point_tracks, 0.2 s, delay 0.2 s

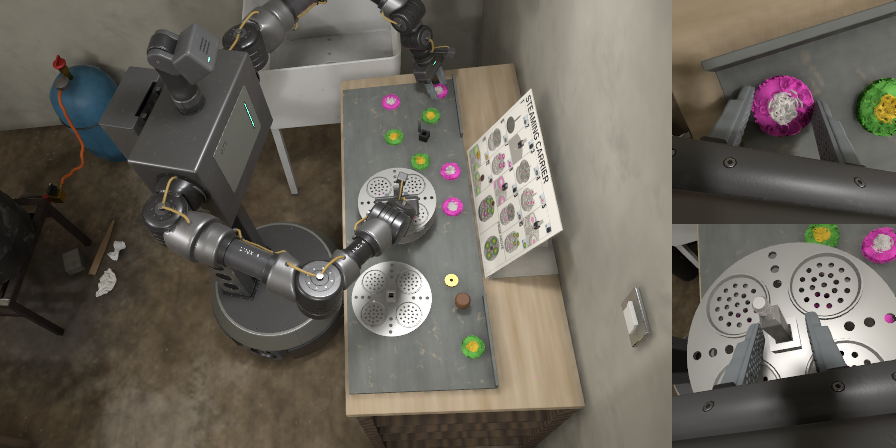R 166 -74 1601, 9 -29 95, 99 -8 -11, 41. L 330 -437 1878, 44 57 70, -48 80 -36, 56. Camera 1506, -14 -47 -87
0: (396.1, 207.8, 1.487)
1: (384.4, 197.1, 1.605)
2: (406.6, 195.3, 1.598)
10: (425.3, 58.8, 1.795)
11: (432.5, 96.0, 1.865)
12: (442.4, 78.9, 1.892)

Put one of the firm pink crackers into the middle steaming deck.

0: (396.1, 210.0, 1.473)
1: (384.6, 199.0, 1.591)
2: (406.6, 197.2, 1.584)
10: (424.6, 57.1, 1.780)
11: (432.1, 94.1, 1.851)
12: (441.6, 78.2, 1.876)
